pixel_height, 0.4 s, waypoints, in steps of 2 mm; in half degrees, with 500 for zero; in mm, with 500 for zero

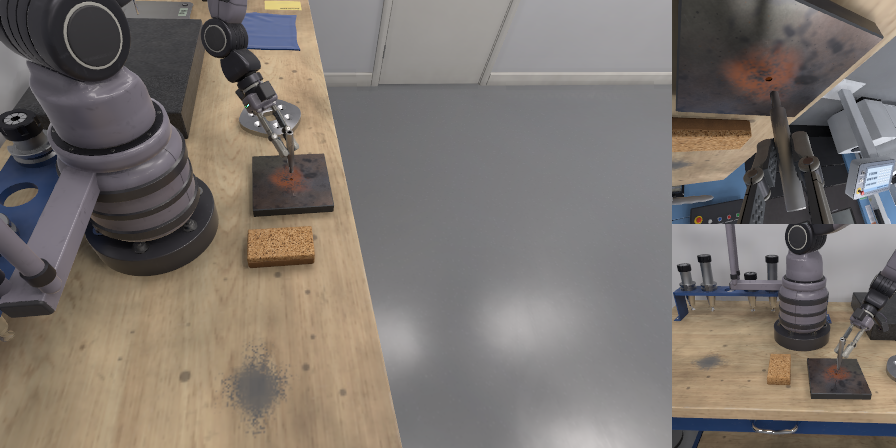R -61 434 539, 52 72 -46, 67 -1 74, 13. Camera 1430, 5 77 63, 100 -7 0

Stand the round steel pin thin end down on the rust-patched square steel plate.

R284147495500500500488
